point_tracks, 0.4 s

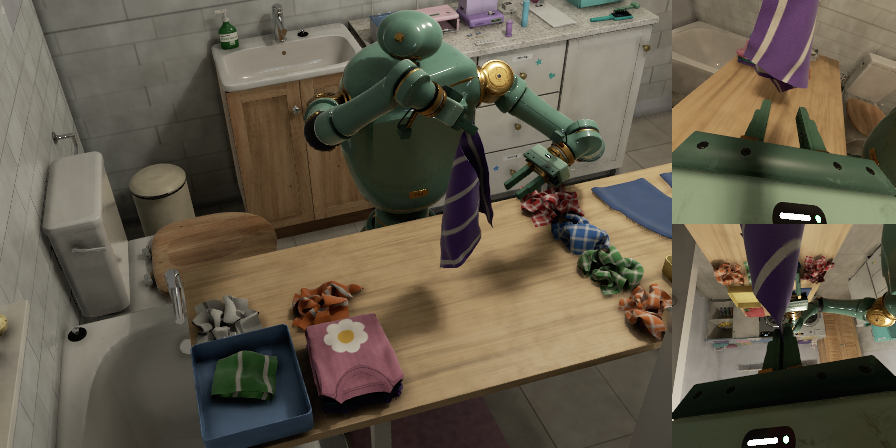R 288 -205 1487, 72 34 61, -45 -44 78, 2. L 434 -85 1678, -80 59 -3, -42 -53 73, 36. Base. Camera 1243, -7 -78 -62
0: (433.9, 102.5, 1.414)
1: (472.2, 129.2, 1.479)
2: (466.1, 125.7, 1.496)
10: (553.6, 158.6, 1.682)
11: (507.2, 182.1, 1.698)
12: (521.5, 193.7, 1.657)
base: (0.000, 0.000, 0.000)

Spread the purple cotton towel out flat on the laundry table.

0: (433.9, 102.5, 1.414)
1: (472.4, 129.2, 1.478)
2: (465.9, 125.6, 1.496)
10: (553.7, 158.7, 1.682)
11: (507.3, 182.3, 1.698)
12: (521.6, 193.8, 1.657)
